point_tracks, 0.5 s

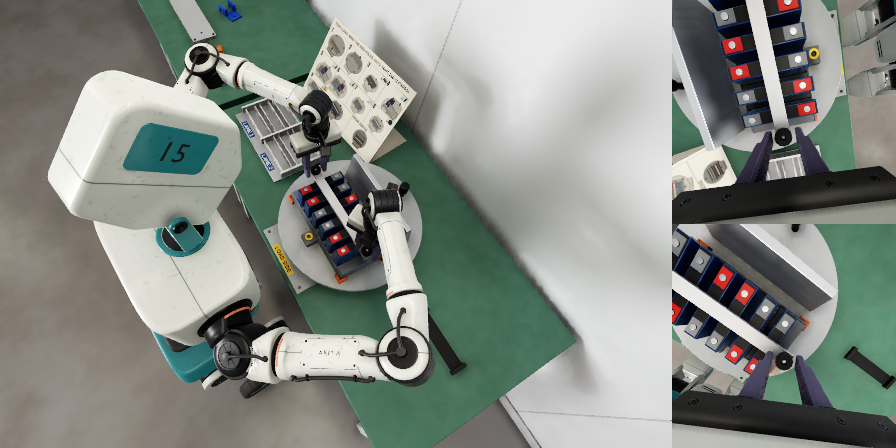R 84 71 987, -6 43 90, 84 51 -19, 41. L -61 -163 1089, -6 43 90, -90 38 -24, 41. Base. Camera 1096, 6 -43 -90
0: (372.8, 231.0, 0.879)
1: (356.4, 243.4, 0.993)
2: (375.8, 255.2, 0.981)
10: (314.8, 143.1, 0.981)
11: (305.0, 171.9, 1.082)
12: (323.7, 164.8, 1.096)
base: (0.000, 0.000, 0.000)

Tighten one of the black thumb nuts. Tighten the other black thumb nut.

0: (373.1, 231.1, 0.879)
1: (356.5, 254.4, 0.979)
2: (375.4, 244.1, 0.996)
10: (315.2, 142.8, 0.980)
11: (314.3, 176.7, 1.075)
12: (315.0, 159.4, 1.102)
